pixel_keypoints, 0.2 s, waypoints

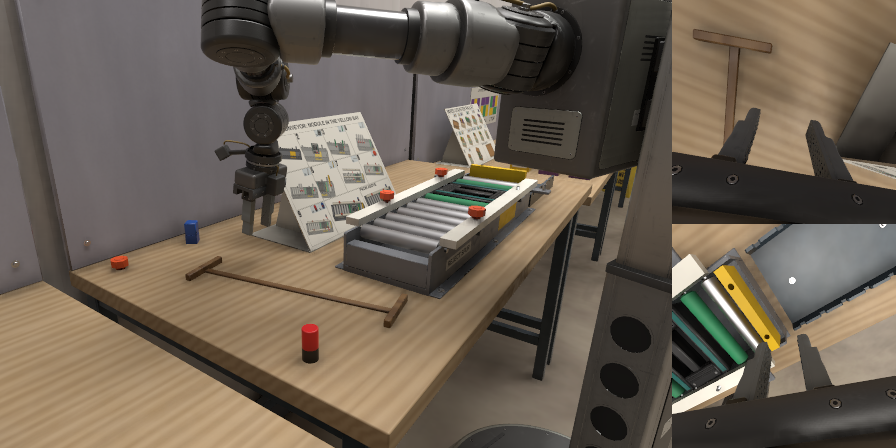R 528 -279 1329, -1 94 33, 81 -19 56, 30. L -160 0 937, -15 91 39, 46 -28 84, 50. Base. Camera 1214, 1 -95 -33

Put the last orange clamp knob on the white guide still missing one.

R687290500 L393427477398504481375518478 B500500500
